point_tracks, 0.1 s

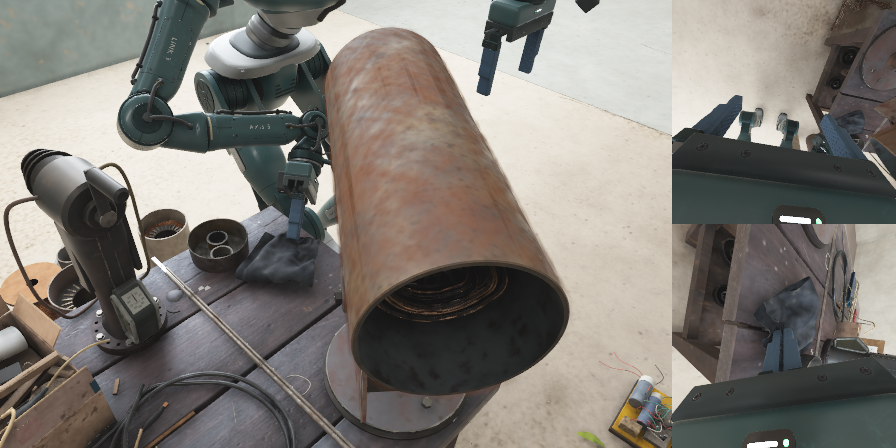R -78 18 944, -15 97 -22, -9 -23 -97, 2. L 271 -237 820, -2 76 66, -73 44 -53, 110. Camera 668, 2 -76 -66
0: (302.9, 171.1, 0.970)
1: (293.5, 234.1, 0.955)
2: (291.5, 231.5, 0.934)
10: (524.6, -4.4, 0.742)
11: (481.7, 86.6, 0.786)
12: (526.8, 62.9, 0.855)

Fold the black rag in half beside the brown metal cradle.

0: (303.0, 169.3, 0.965)
1: (293.5, 232.6, 0.950)
2: (291.7, 230.3, 0.930)
